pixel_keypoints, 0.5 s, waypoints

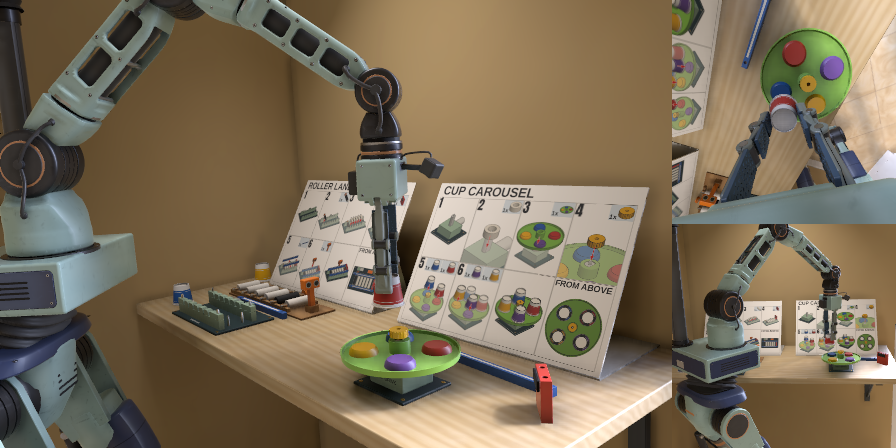R 79 80 920, 6 99 15, -28 16 -95, 40. Base. Camera 1171, -7 -99 -14

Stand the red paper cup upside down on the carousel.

R593487436597600438596616438 B500500500
